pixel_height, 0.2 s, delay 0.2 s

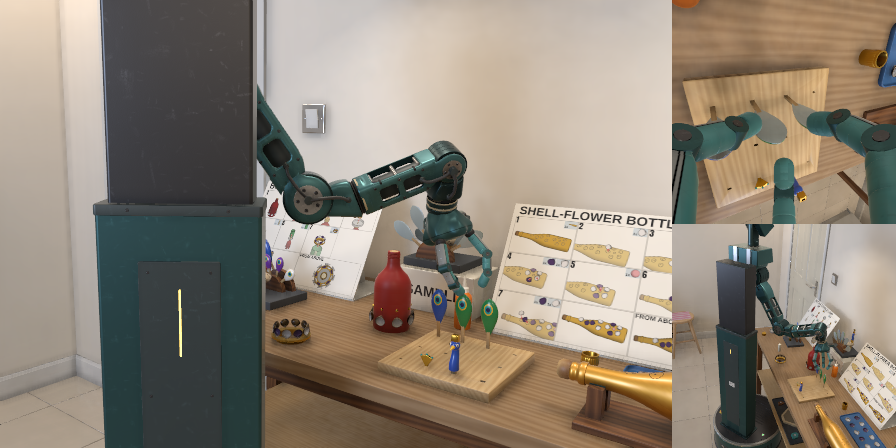R 257 292 1114, 33 91 -24, 34 -36 -87, 44, tips 0 -30 152, 26 15 152, -26 15 152. Base. Camera 424, 0 16 99, 100 -2 0

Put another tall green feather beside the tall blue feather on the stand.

R464289122500500500499t500500500i500500500m499500500 B500500500
